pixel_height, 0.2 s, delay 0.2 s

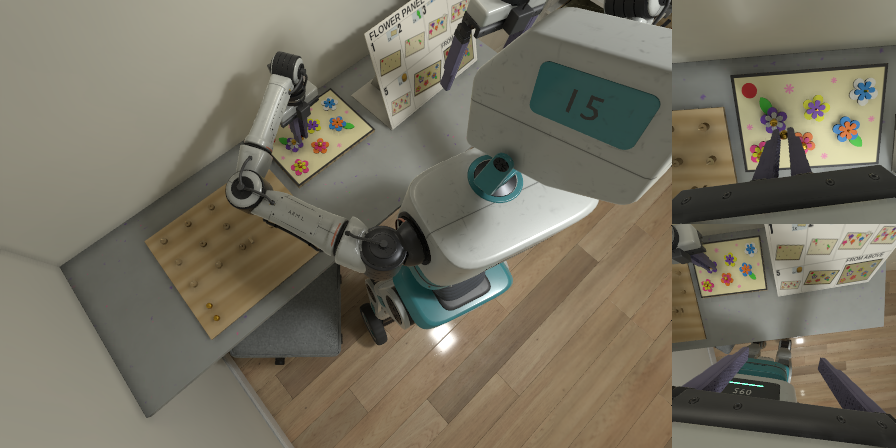R 277 557 545, 0 100 0, 90 0 43, 128. L -121 866 607, 1 100 -1, 71 0 70, 14. Base. Camera 930, -2 94 35, 100 2 0

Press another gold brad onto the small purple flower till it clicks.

R475069373500500500500 L310118056501516501494
